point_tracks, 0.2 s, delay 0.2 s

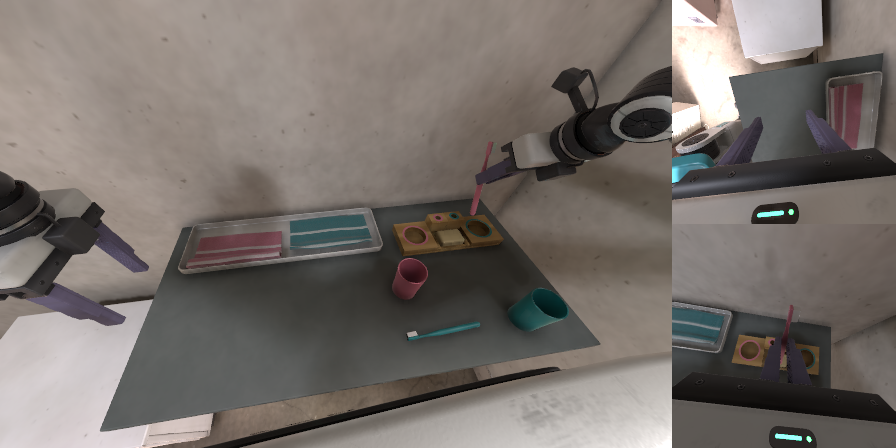R 338 -104 503, -8 10 99, 99 -12 9, 11. L -349 110 371, 0 66 75, -14 -74 65, 81. Base. Head -11 49. Camera 545, 0 -66 -75
0: (537.4, 155.2, 0.384)
1: (478.9, 177.5, 0.502)
2: (491.6, 176.1, 0.505)
10: (56.7, 247.9, 0.281)
11: (137.6, 263.2, 0.404)
12: (108.7, 320.9, 0.339)
base: (0.000, 0.000, 0.000)
head: (-0.184, 0.850)

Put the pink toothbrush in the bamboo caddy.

0: (495.5, 190.5, 0.447)
1: (453.4, 187.1, 0.562)
2: (460.9, 186.4, 0.564)
10: (57.1, 247.8, 0.281)
11: (137.7, 263.1, 0.405)
12: (109.0, 320.7, 0.339)
